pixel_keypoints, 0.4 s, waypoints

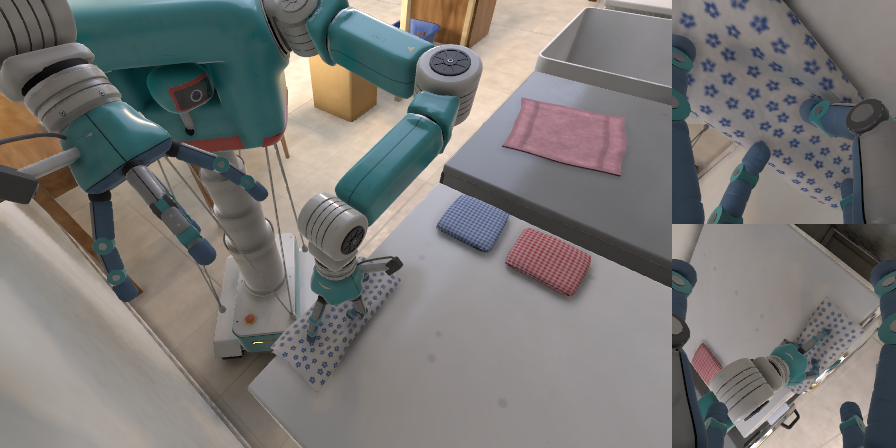R -132 12 323, 52 78 35, -44 -11 89, 126, tips 0 -73 123, 73 0 123, 0 73 124, -73 0 123. L 6 141 600, 5 65 76, 77 46 -45, 32, tips 0 23 123, 73 0 123, 0 -23 123, -73 0 123. Camera 572, -6 -65 -76

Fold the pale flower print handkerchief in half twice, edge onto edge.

R262352501t500500500i500500500m500500500r500500500 L499567512515637508490609512i500500500m500500500r500500500
